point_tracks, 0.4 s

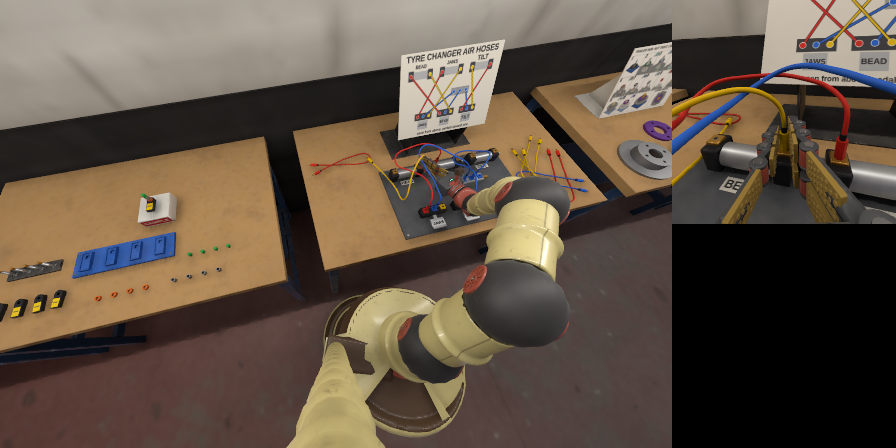R 382 -262 975, -46 -70 54, 88 -44 19, 12. Base. Camera 865, 0 -42 -91
0: (442.7, 179.2, 0.910)
1: (419.8, 164.2, 0.972)
2: (425.7, 161.4, 0.978)
base: (0.000, 0.000, 0.000)

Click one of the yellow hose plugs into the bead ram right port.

0: (442.5, 178.8, 0.910)
1: (420.7, 163.7, 0.975)
2: (424.4, 161.9, 0.978)
